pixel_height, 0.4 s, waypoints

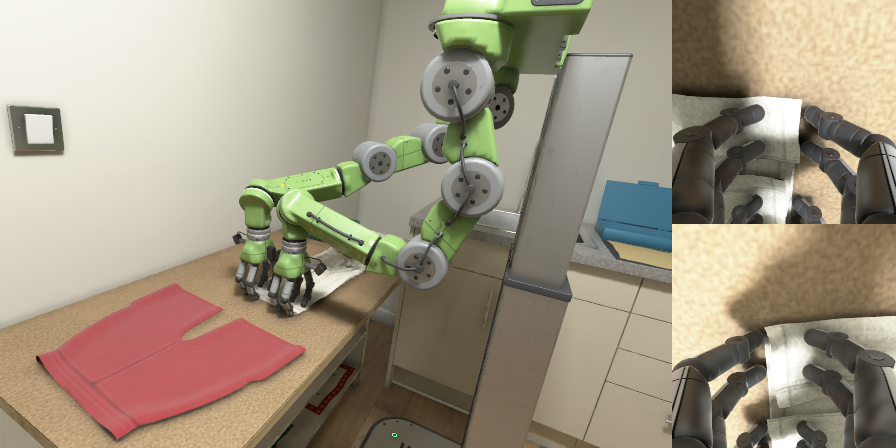R -165 450 862, 2 100 5, 53 -6 84, 35, tips 18 -25 147, 18 26 147, -18 25 146, -18 -25 146. L -68 450 795, 2 100 4, -53 5 -85, 34, tips 18 25 147, 18 -25 146, -18 -25 146, -18 25 147. Base. Camera 466, 3 28 96, 100 -10 0

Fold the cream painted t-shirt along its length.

R258289011500500500478t500512497i500483495m500484496r500517495 L291304012500500500471t500484495i500521493m500521493r500478492 B500500500
